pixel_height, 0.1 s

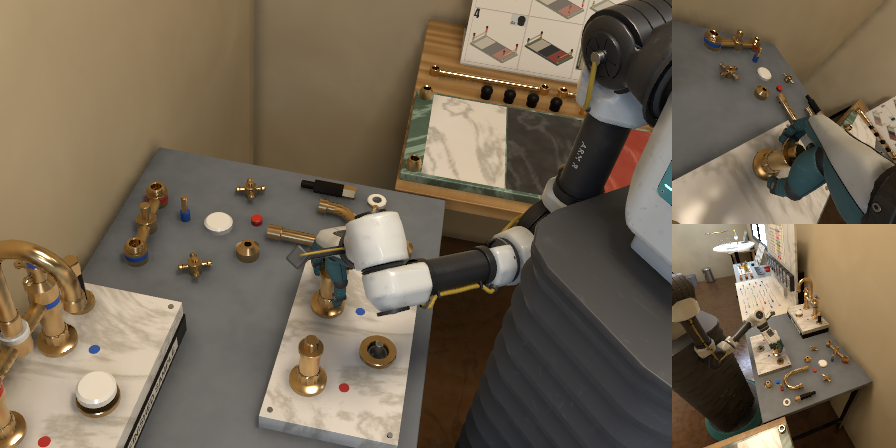R 62 854 767, 1 100 0, -32 0 95, 54, tips 15 12 124, 24 81 125, 6 81 126, -10 40 65, -22 39 58. Base. Camera 938, 6 69 73, 100 -8 0

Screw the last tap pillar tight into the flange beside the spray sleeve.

R329282084500477501499t500499500i500500500m500500500r500500500l500500502 B500500500
